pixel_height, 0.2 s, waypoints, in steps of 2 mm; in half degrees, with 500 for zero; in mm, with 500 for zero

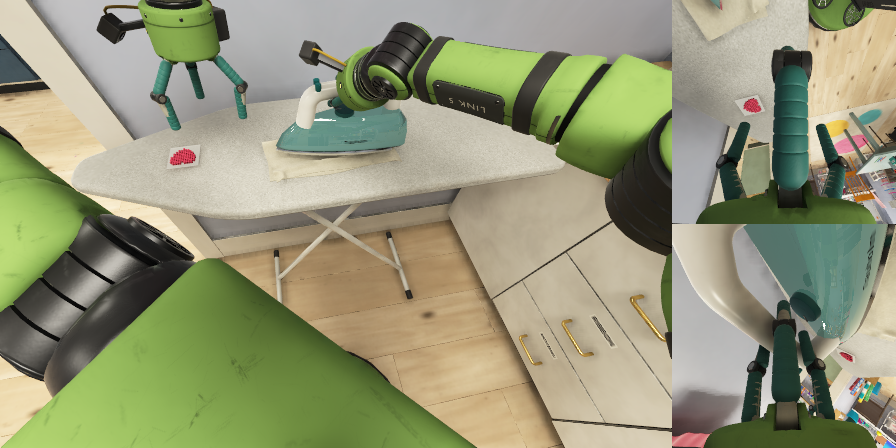R 13 311 507, -28 61 74, 17 79 -59, 42. L -210 279 394, -8 99 -12, 46 -7 -89, 102. Camera 1330, 0 84 54, 100 0 0

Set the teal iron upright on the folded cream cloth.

R342097505500500500491 L206113526500500500500
